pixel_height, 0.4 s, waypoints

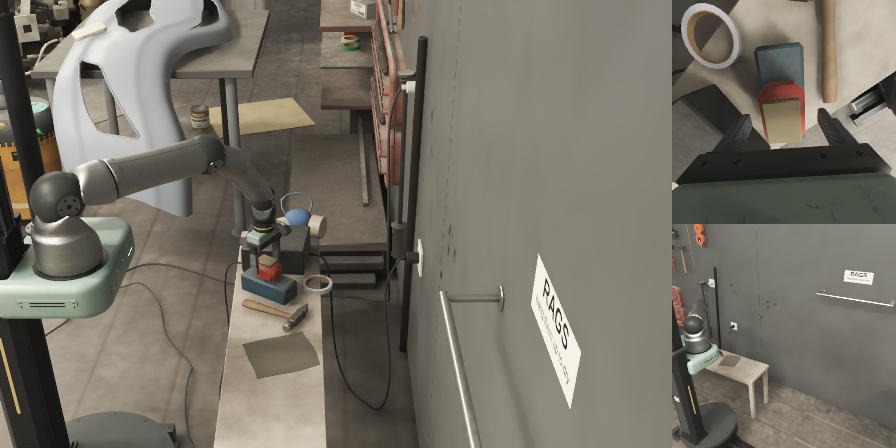R -214 1268 2016, 0 100 1, -55 0 -84, 91. Base. Camera 1376, 0 49 87, 100 0 0

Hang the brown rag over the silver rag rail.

R263253166500498500500 B500500500
